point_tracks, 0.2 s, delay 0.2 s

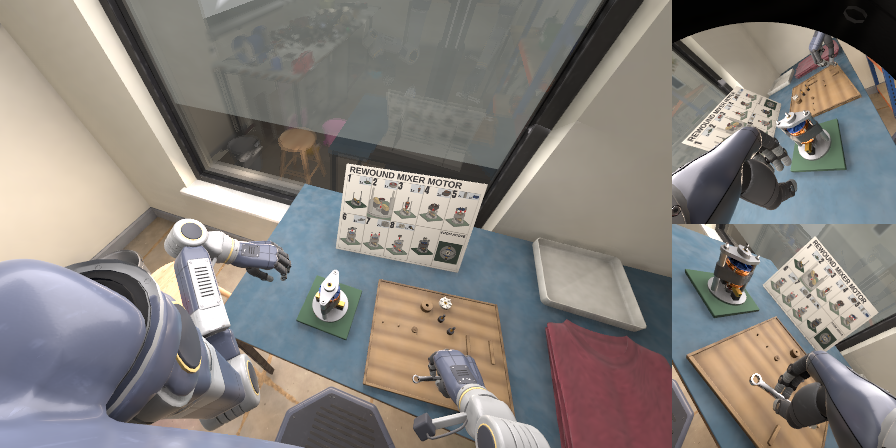R 227 343 566, 7 63 77, -3 -77 64, 5, tips 14 36 124, 23 56 124, 6 56 125, -10 43 56, -22 42 51. L -159 140 675, 20 60 78, -97 23 7, 19, tips 15 -30 125, 21 -64 125, 4 -65 126, -12 -65 122, -28 -67 109. Base. Camera 765, 0 -63 -77
0: (452.4, 365.9, 0.474)
1: (438.6, 383.3, 0.559)
2: (435.4, 370.4, 0.574)
3: (0.014, 0.036, 0.124)
4: (0.023, 0.056, 0.124)
5: (0.006, 0.056, 0.125)
6: (-0.010, 0.043, 0.056)
7: (-0.022, 0.042, 0.051)
10: (254.7, 253.0, 0.581)
11: (267.9, 277.4, 0.676)
12: (282.1, 274.2, 0.673)
13: (0.015, -0.030, 0.125)
14: (0.021, -0.064, 0.125)
15: (0.004, -0.065, 0.126)
16: (-0.012, -0.065, 0.122)
17: (-0.028, -0.067, 0.109)
base: (0.000, 0.000, 0.000)

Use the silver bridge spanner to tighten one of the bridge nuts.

0: (481.8, 376.5, 0.484)
1: (462.9, 391.1, 0.569)
2: (461.6, 380.9, 0.582)
3: (0.018, 0.065, 0.111)
4: (0.021, 0.044, 0.120)
5: (0.005, 0.043, 0.118)
7: (-0.021, 0.042, 0.051)
10: (254.8, 253.0, 0.581)
11: (268.0, 277.4, 0.676)
12: (282.1, 274.2, 0.673)
15: (0.004, -0.064, 0.126)
16: (-0.012, -0.066, 0.122)
17: (-0.027, -0.067, 0.109)
